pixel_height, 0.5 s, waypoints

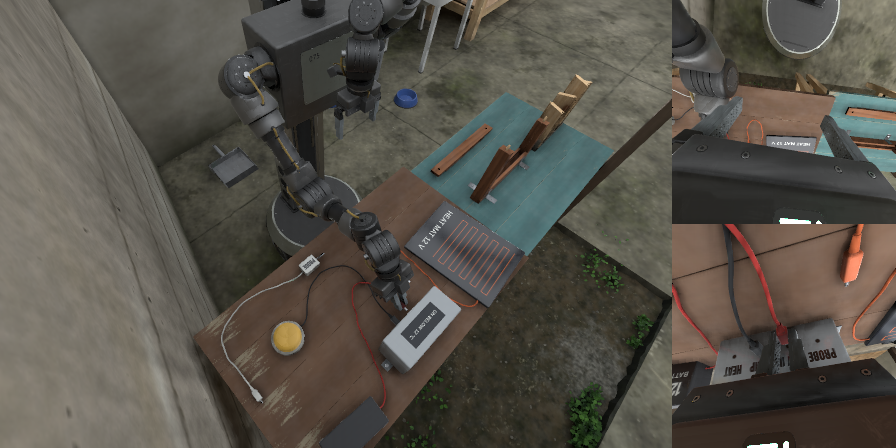R 190 915 304, 35 87 -36, 72 0 69, 13. L 65 671 738, 0 100 0, 79 0 62, 110. Base. Camera 964, 1 85 52, 100 -1 0

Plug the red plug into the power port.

R402304050500500500487 B500500500
